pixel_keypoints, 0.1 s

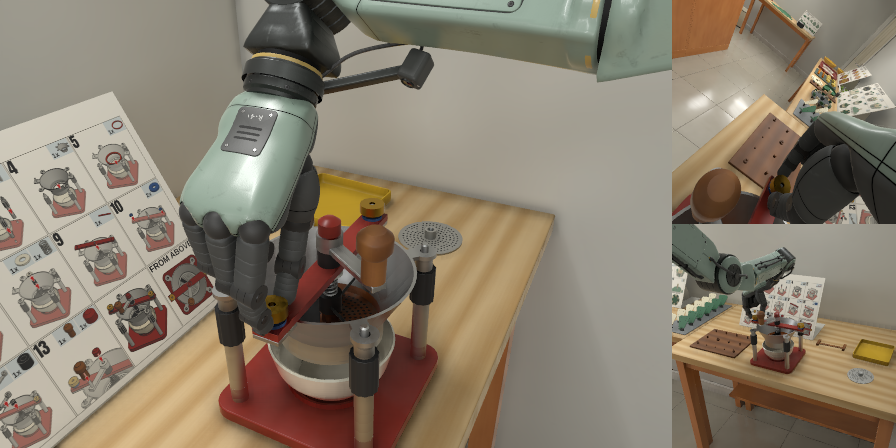R -52 64 484, 2 87 50, -43 45 -78, 10, tips 19 36 148, 21 75 150, 9 54 75, -13 51 67. Base. Camera 482, -2 -87 -50

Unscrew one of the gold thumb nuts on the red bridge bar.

R424416500440604494431626507t502513497i502486496m500500500r500500500
